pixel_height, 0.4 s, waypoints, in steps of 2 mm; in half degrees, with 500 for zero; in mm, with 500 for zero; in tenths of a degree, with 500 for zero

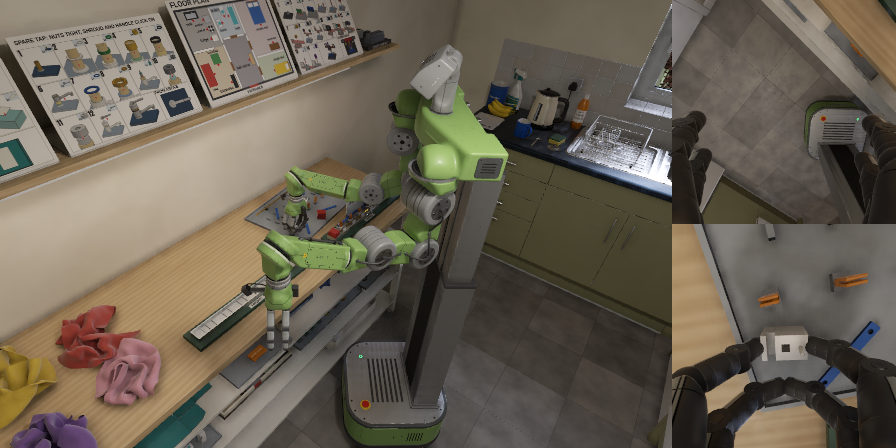R -112 1170 1509, 0 100 0, 67 0 74, 31, tips 18 -23 146, 18 25 146, -18 5 141, -18 -5 141. L -101 922 780, 0 100 0, -4 0 100, 126, tips 18 74 147, 18 -74 147, -18 -74 147, -18 74 147. Base. Camera 2068, 3 60 80, 100 -5 0

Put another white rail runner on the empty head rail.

R295223460500498500485t500520492i500470488m500491495r500509496 L279321573500500500500 B500500500
